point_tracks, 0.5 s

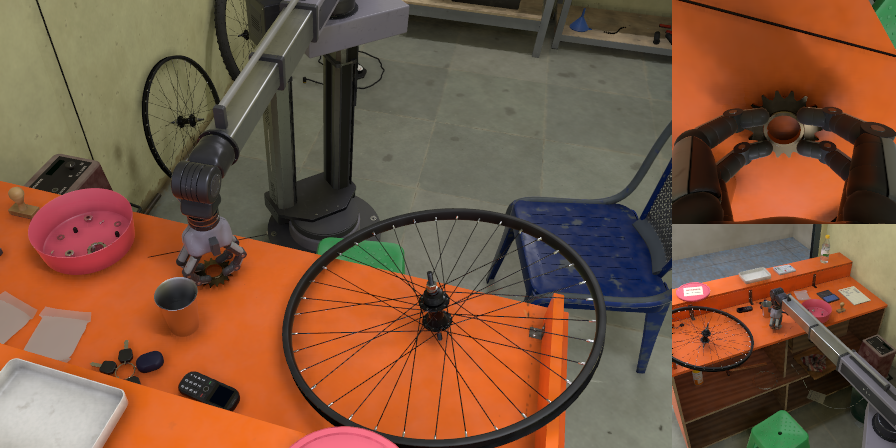R -252 100 1245, -2 71 70, 87 -34 36, 24, tips 19 -21 130, 18 20 131, -18 20 130, -18 -20 131. Camera 957, 1 -71 -70
0: (205.4, 230.9, 1.160)
1: (203.1, 275.5, 1.237)
2: (223.3, 267.6, 1.253)
3: (0.019, -0.021, 0.130)
4: (0.018, 0.020, 0.131)
5: (-0.018, 0.020, 0.130)
6: (-0.018, -0.020, 0.131)

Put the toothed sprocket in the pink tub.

0: (204.8, 228.1, 1.155)
1: (205.9, 271.8, 1.234)
2: (219.5, 266.5, 1.245)
3: (0.019, -0.016, 0.128)
4: (0.018, 0.009, 0.126)
5: (-0.018, 0.011, 0.126)
6: (-0.018, -0.010, 0.126)
